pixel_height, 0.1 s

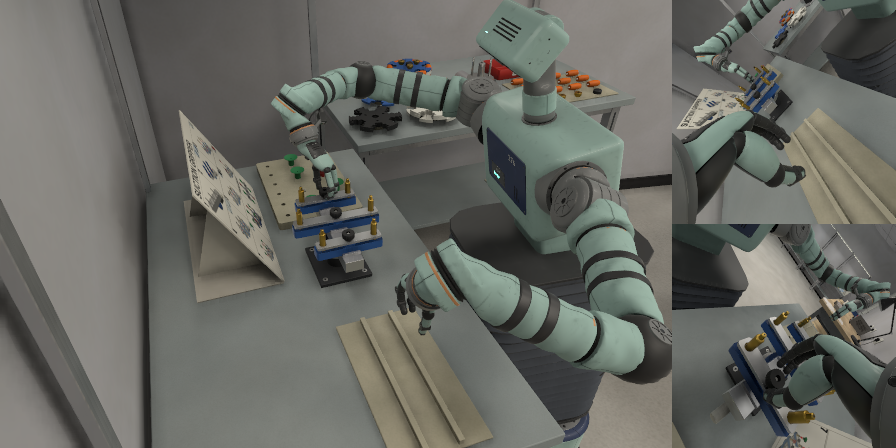R -45 620 996, 0 100 -1, 57 0 -82, 33, tips 13 17 104, 18 62 106, 4 62 105. L 110 611 584, -1 100 0, 31 0 -95, 36, tips 13 -15 104, 18 -64 105, 3 -63 105. Base. Camera 750, -2 58 81, 100 3 0

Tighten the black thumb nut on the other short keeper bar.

R323189130500500500501t500500500m500500500 L415317139500500500501t500500500 B500500500
